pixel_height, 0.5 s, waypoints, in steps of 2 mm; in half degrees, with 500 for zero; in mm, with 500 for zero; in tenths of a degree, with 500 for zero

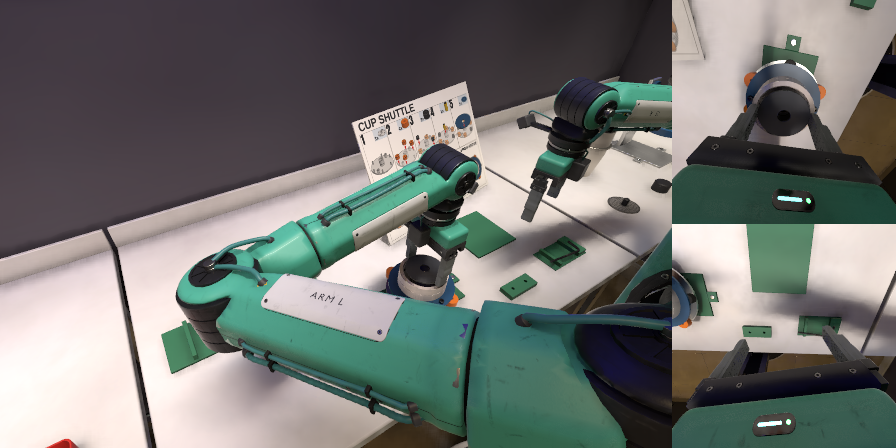R 423 449 611, 0 100 0, 73 0 68, 110. L 174 513 496, 0 100 0, 51 0 -86, 75. Base. Camera 1471, 0 64 77, 100 0 0

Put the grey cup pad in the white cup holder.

R541202511500500500500 L425264478500500500494 B500500500
